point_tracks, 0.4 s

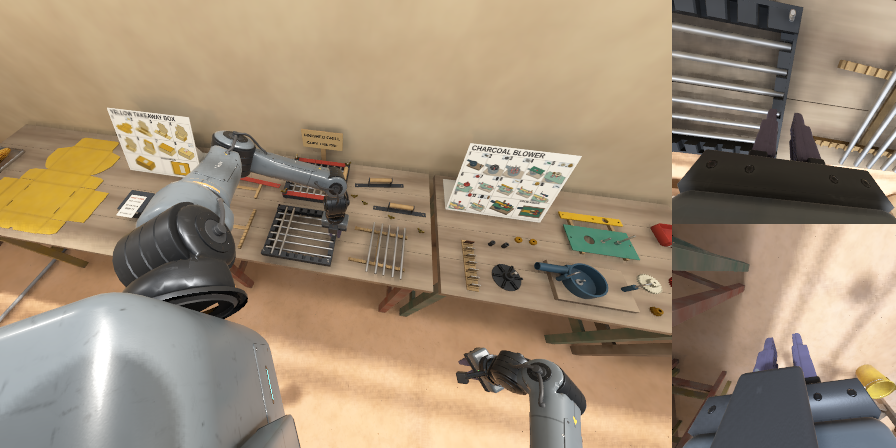R 414 450 704, 0 50 86, 37 80 -47, 24. L -3 37 916, 0 50 87, 98 18 -10, 21. Base. Head 68 60. Camera 1710, 0 -50 -87
0: (489.2, 368.5, 0.601)
1: (462.2, 358.7, 0.715)
2: (471.3, 374.0, 0.694)
10: (334.2, 216.7, 0.812)
11: (339.2, 233.0, 0.914)
12: (329.4, 231.2, 0.918)
base: (0.000, 0.000, 0.000)
head: (1.187, 1.048)

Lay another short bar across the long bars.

0: (489.2, 368.5, 0.601)
1: (462.1, 358.7, 0.715)
2: (471.2, 374.0, 0.694)
10: (358.3, 220.5, 0.804)
11: (361.0, 236.7, 0.905)
12: (350.1, 234.5, 0.910)
